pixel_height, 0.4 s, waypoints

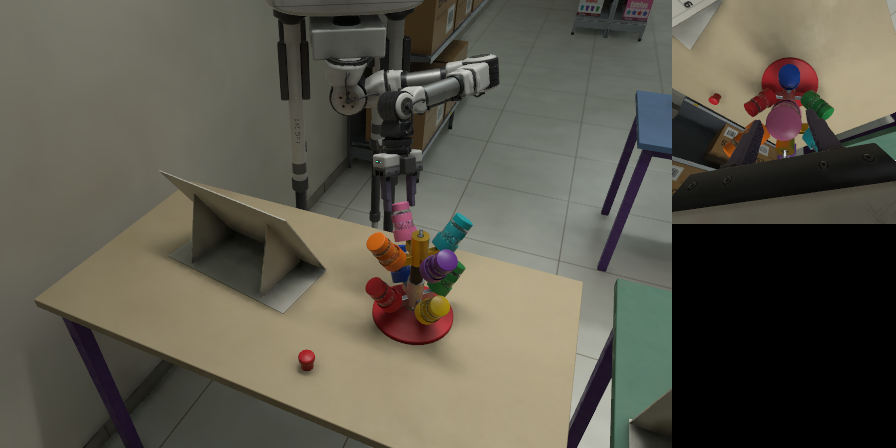R 139 662 979, 5 93 -35, 83 15 53, 60. Base. Camera 926, -1 59 81, 100 2 0

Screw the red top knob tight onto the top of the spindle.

R393191287500497501500 B500500500
